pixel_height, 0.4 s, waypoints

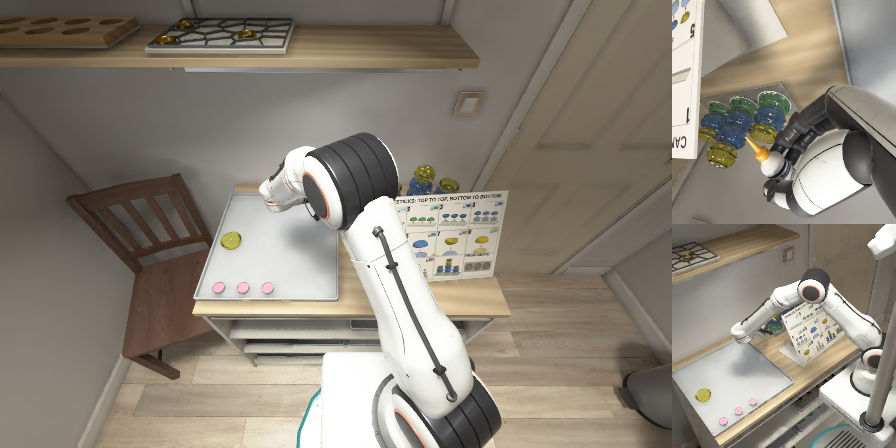R 79 599 666, 83 -15 54, 4 98 20, 27, tips 22 41 177, 34 89 179, 9 90 178, -14 60 83, -31 58 75. Base. Head 0 50. Camera 828, 0 77 64, 100 0 0

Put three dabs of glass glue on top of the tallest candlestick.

R350191219481485479485t500507499i499494498m500496499r500500500l500500500 B500500500 E499500
